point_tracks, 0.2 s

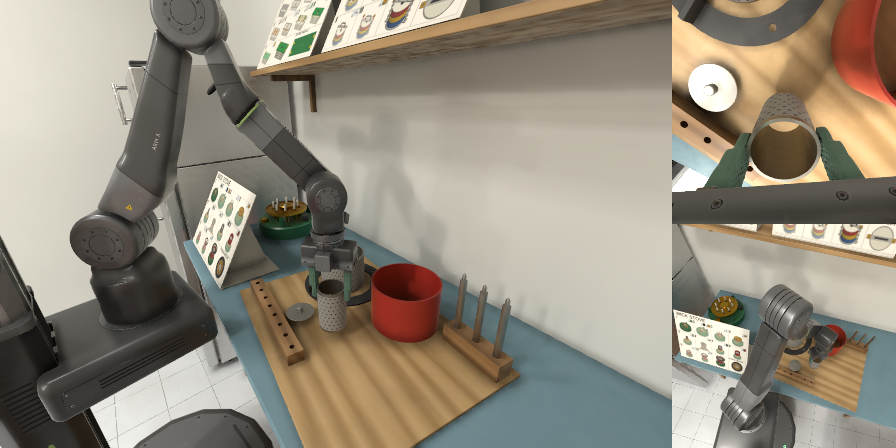R -10 149 676, 4 92 38, 96 7 -27, 62. Base. Camera 520, -4 -92 -39
0: (327.6, 241.8, 0.630)
1: (312.9, 288.4, 0.688)
2: (348.6, 293.3, 0.665)
base: (0.000, 0.000, 0.000)

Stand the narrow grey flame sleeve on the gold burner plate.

0: (316.4, 226.9, 0.664)
1: (304.1, 272.5, 0.721)
2: (335.9, 276.4, 0.700)
